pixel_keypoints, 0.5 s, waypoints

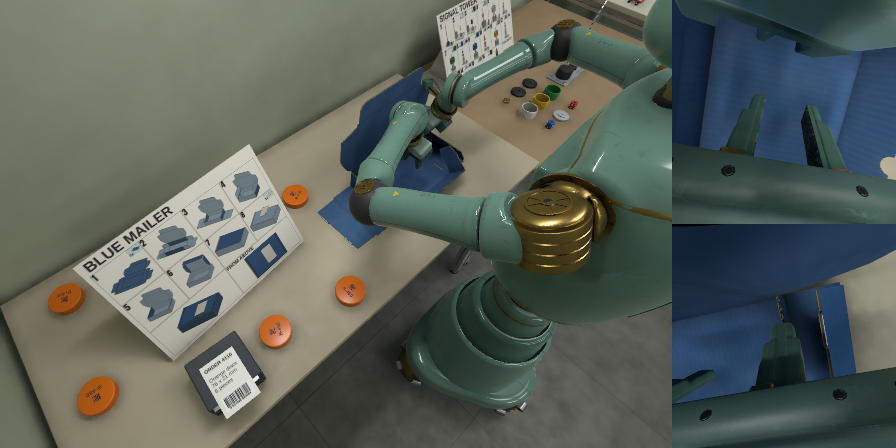R 261 -277 1137, -25 31 92, 72 -57 39, 0. L 225 -188 1089, 24 33 91, 68 61 -40, 36. Base. Camera 868, 1 -55 -83

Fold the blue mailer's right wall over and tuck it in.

R602331505581368505585363505 L565377415569429419554412421 B500500500
